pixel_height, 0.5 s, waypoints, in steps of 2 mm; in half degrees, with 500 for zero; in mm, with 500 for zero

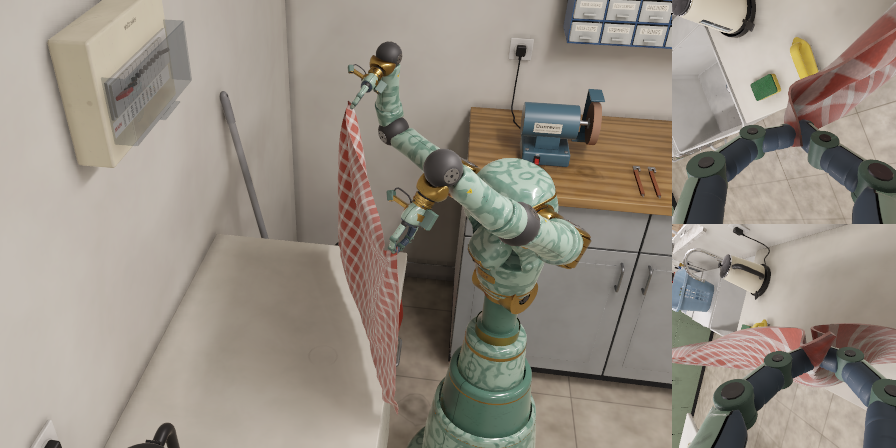R 35 783 1600, -54 48 -69, -19 72 66, 0, tips 0 10 92, 0 15 95. L 97 778 1007, -47 85 -24, 55 50 67, 0, tips 0 9 96, 0 1 91. Camera 2169, 0 58 81, 100 1 0

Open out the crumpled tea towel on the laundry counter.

R263109684487570526500t500521473i500459461 L319252681466517547500t500468471i500530464
